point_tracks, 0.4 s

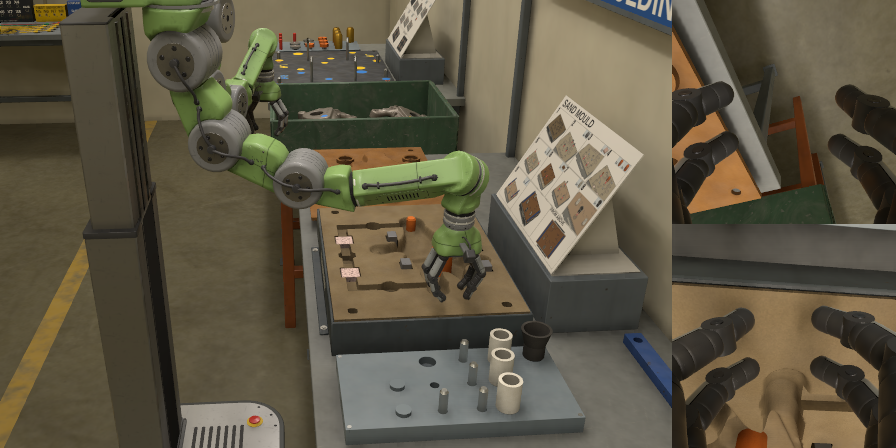R 234 132 1478, -1 89 47, -99 7 -16, 35, tips 18 -26 147, 18 25 147, -18 26 146, -18 -25 146. L -210 -286 2197, 0 90 43, -97 -11 22, 63, tips 18 39 147, 18 -39 147, -18 -39 147, -18 39 147. Base. Camera 891, 0 -90 -43
0: (456.1, 236.2, 1.422)
1: (463.9, 287.2, 1.482)
2: (437.9, 289.5, 1.473)
3: (0.018, -0.026, 0.147)
4: (0.018, 0.025, 0.147)
5: (-0.018, 0.026, 0.146)
6: (-0.018, -0.025, 0.146)
10: (263.5, 88.7, 2.145)
11: (252.2, 126.8, 2.206)
12: (278.3, 129.0, 2.188)
13: (0.018, 0.039, 0.147)
14: (0.018, -0.039, 0.147)
15: (-0.018, -0.039, 0.147)
16: (-0.018, 0.039, 0.147)
base: (0.000, 0.000, 0.000)

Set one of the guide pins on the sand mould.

0: (463.5, 258.3, 1.363)
1: (470.7, 310.0, 1.425)
2: (446.4, 316.0, 1.405)
5: (-0.018, 0.025, 0.146)
14: (0.018, -0.040, 0.147)
